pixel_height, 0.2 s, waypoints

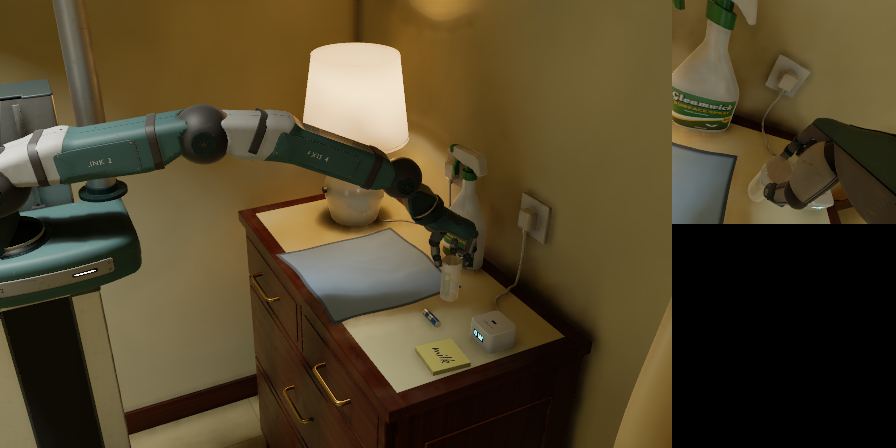R 227 720 1185, 0 99 15, 100 0 -2, 22, tips 14 21 124, 16 71 125, 7 45 63. Camera 828, 0 47 88, 100 1 0

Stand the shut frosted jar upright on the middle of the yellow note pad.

R450270109500498500485t502520496i502481495m500500500
